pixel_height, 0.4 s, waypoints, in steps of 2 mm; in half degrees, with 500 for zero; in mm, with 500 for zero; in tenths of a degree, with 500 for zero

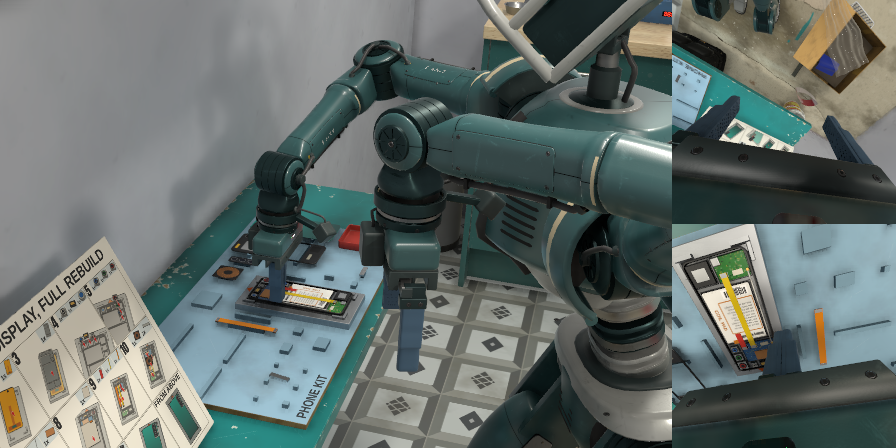R -62 789 1398, 0 100 0, -28 0 -96, 0. L 87 527 873, 0 100 0, 7 0 -100, 110. Base. Camera 1625, 2 43 90, 100 -4 0

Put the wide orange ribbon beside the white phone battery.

R248308413500500500519 L399326549 B500500500
